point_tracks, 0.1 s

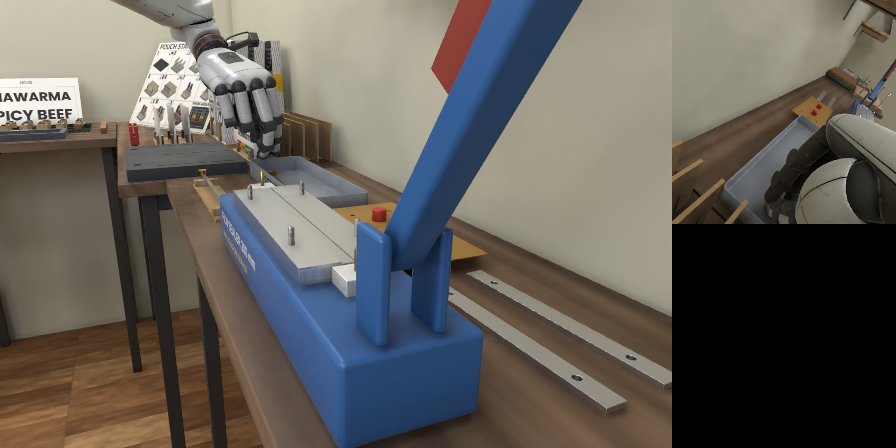R -129 -141 930, 20 94 26, 58 10 -81, 0, tips 21 61 176, 34 73 177, 9 73 177, -14 57 91, -30 56 82. Base. Camera 205, 0 -95 -31
0: (248.7, 80.0, 0.898)
1: (262.1, 146.7, 0.938)
2: (267.2, 146.4, 0.921)
3: (0.021, 0.061, 0.176)
4: (0.034, 0.073, 0.177)
5: (0.009, 0.073, 0.177)
6: (-0.014, 0.057, 0.091)
7: (-0.030, 0.056, 0.082)
base: (0.000, 0.000, 0.000)

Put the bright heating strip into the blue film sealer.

0: (246.3, 79.1, 0.896)
1: (259.9, 145.9, 0.935)
2: (264.9, 145.7, 0.919)
3: (0.022, 0.068, 0.173)
4: (0.033, 0.071, 0.176)
5: (0.009, 0.071, 0.175)
6: (-0.014, 0.057, 0.090)
7: (-0.029, 0.056, 0.082)
